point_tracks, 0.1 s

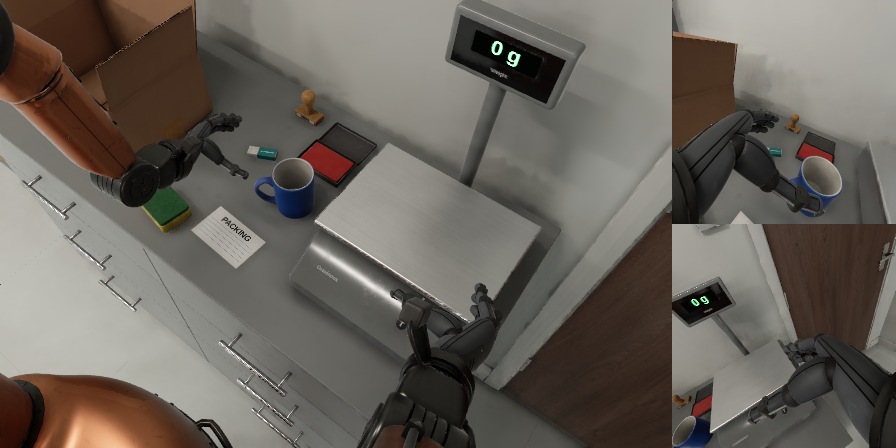R 116 78 584, -23 -46 86, 96 2 27, 81, tips 13 -10 103, 18 89 104, 3 90 105, -11 90 102. L -158 -130 897, 82 16 55, 20 82 -53, 81, tips 12 21 96, 18 -100 97, 3 -101 98, -11 -102 95. Camera 1705, 1 -55 -83
0: (493.1, 369.3, 0.481)
1: (397.5, 294.6, 0.570)
2: (480.1, 293.0, 0.598)
3: (0.013, -0.010, 0.103)
4: (0.018, 0.089, 0.104)
5: (0.003, 0.090, 0.105)
6: (-0.011, 0.090, 0.102)
10: (172.0, 128.1, 0.831)
11: (245.1, 168.9, 0.870)
12: (238.8, 124.8, 0.924)
13: (0.012, 0.021, 0.096)
14: (0.018, -0.100, 0.097)
15: (0.003, -0.101, 0.098)
16: (-0.011, -0.102, 0.095)

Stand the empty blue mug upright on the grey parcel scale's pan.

0: (493.1, 369.7, 0.480)
1: (397.3, 294.9, 0.569)
2: (480.0, 293.2, 0.597)
10: (186.3, 133.2, 0.852)
11: (255.3, 176.1, 0.890)
12: (251.0, 132.3, 0.945)
13: (0.013, 0.022, 0.096)
14: (0.018, -0.101, 0.097)
15: (0.003, -0.102, 0.098)
16: (-0.011, -0.102, 0.094)
